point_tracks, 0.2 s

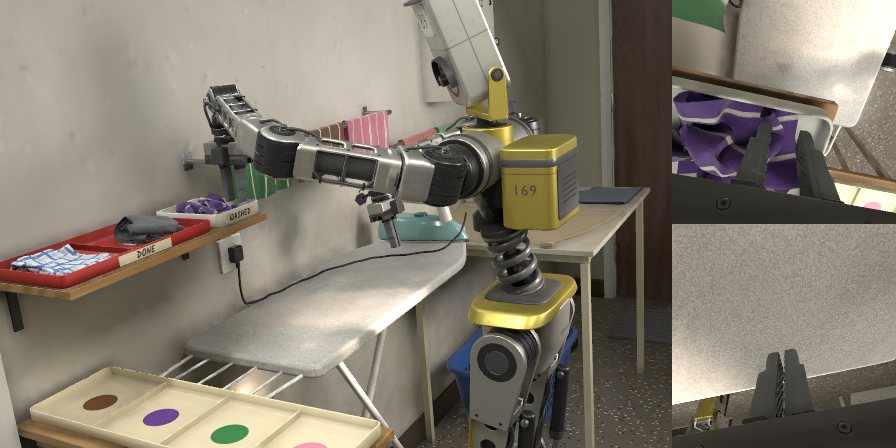R 159 50 2040, 27 96 11, 53 -25 81, 4. L -217 -61 1654, 9 97 24, 84 6 -54, 24. Base. Camera 1513, -10 -97 -24
0: (382.6, 198.6, 2.026)
1: (392.3, 242.8, 2.030)
2: (396.6, 240.4, 2.050)
10: (228.2, 140.2, 1.624)
11: (242.9, 195.5, 1.642)
12: (227.4, 194.7, 1.666)
base: (0.000, 0.000, 0.000)

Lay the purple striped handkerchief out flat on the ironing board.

0: (382.6, 198.6, 2.027)
1: (392.1, 243.0, 2.029)
2: (396.8, 240.3, 2.051)
10: (226.3, 140.2, 1.627)
11: (242.9, 195.5, 1.642)
12: (223.7, 194.6, 1.671)
